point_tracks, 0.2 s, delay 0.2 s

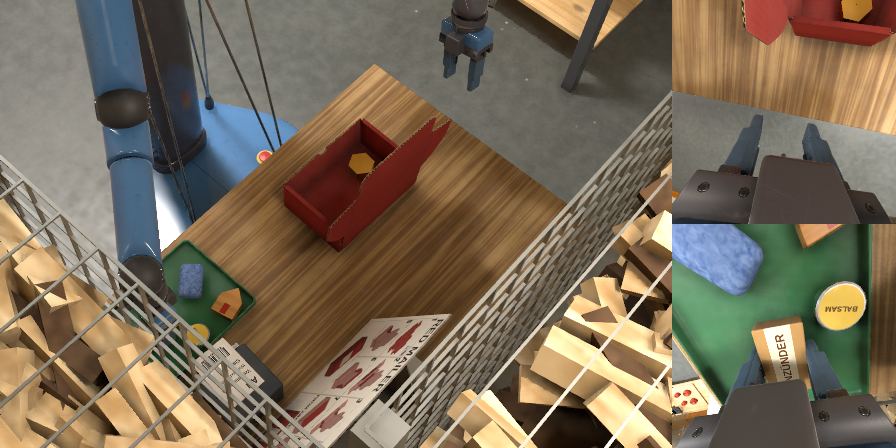R -336 197 1823, -4 48 88, 69 64 -32, 49. L 250 -294 1926, -1 70 71, -71 -50 49, 50. Base. Camera 2503, 4 -48 -87
0: (148.6, 301.5, 1.718)
1: (145.7, 315.3, 1.834)
2: (168.7, 340.0, 1.812)
10: (467.0, 24.7, 1.841)
11: (447.1, 68.3, 1.943)
12: (474.3, 83.3, 1.909)
base: (0.000, 0.000, 0.000)

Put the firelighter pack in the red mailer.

0: (147.4, 297.9, 1.704)
1: (146.5, 314.0, 1.819)
2: (165.9, 334.9, 1.800)
